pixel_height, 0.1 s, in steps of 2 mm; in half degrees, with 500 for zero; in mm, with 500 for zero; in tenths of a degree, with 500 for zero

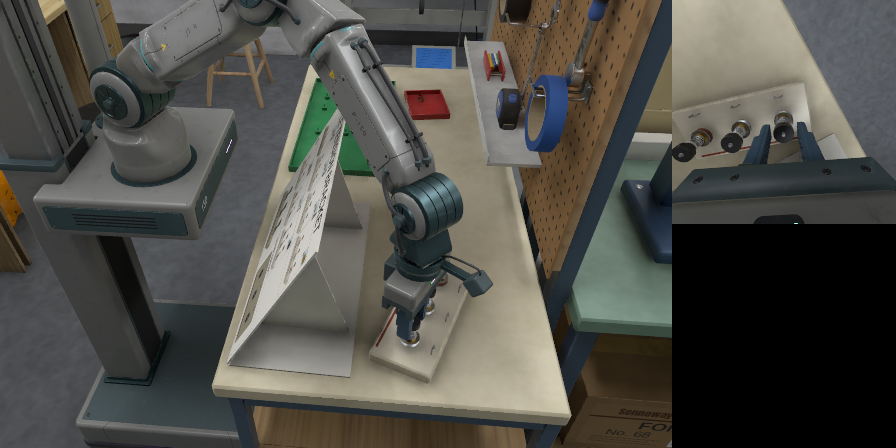R 105 651 513, 0 100 0, -57 0 -82, 34. Base. Camera 1546, -1 66 75, 100 1 0

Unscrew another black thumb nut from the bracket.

R412314454500500500500 B500500500
